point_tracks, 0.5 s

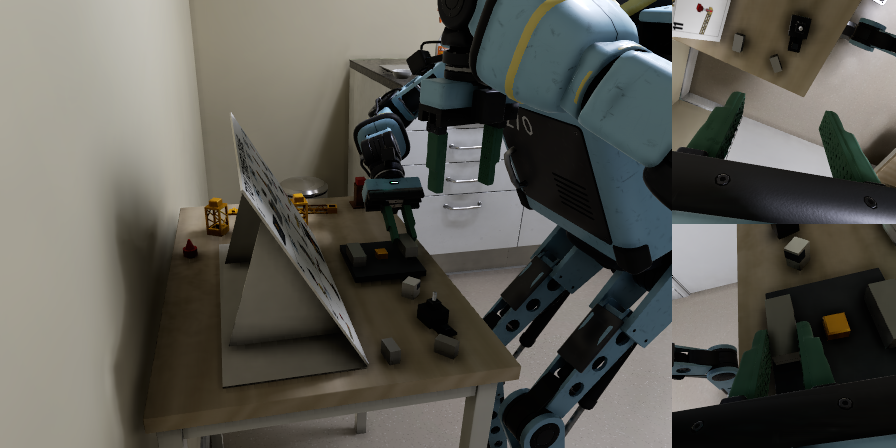R 127 22 974, 16 84 -53, -98 6 -19, 23. L 157 -57 647, 0 92 39, 91 -16 38, 66. Base. Camera 456, 1 -92 -40
0: (389.0, 183.8, 1.037)
1: (413.3, 233.7, 0.978)
2: (391.4, 235.3, 0.970)
10: (470.6, 78.4, 0.599)
11: (488.3, 172.9, 0.663)
12: (431.7, 181.6, 0.630)
base: (0.000, 0.000, 0.000)

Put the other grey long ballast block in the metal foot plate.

0: (388.6, 189.0, 1.042)
1: (407.0, 239.4, 0.981)
2: (396.9, 240.2, 0.977)
10: (470.9, 78.4, 0.599)
11: (488.5, 172.9, 0.663)
12: (431.9, 181.7, 0.630)
